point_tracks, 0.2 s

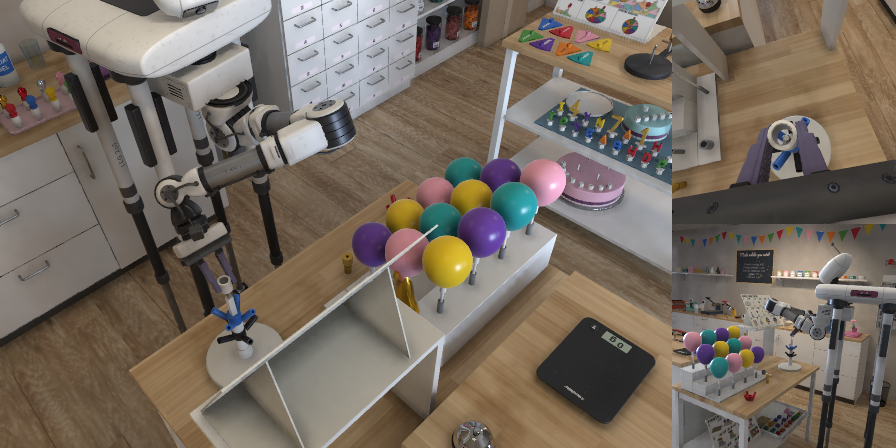R -243 128 1242, 44 88 19, -76 48 -44, 27. Base. Camera 2004, -5 -71 -70
0: (196.2, 233.5, 1.220)
1: (232.3, 276.1, 1.253)
2: (213.8, 287.5, 1.232)
base: (0.000, 0.000, 0.000)

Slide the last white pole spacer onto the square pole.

0: (197.6, 237.5, 1.227)
1: (228.3, 283.1, 1.253)
2: (220.5, 287.9, 1.244)
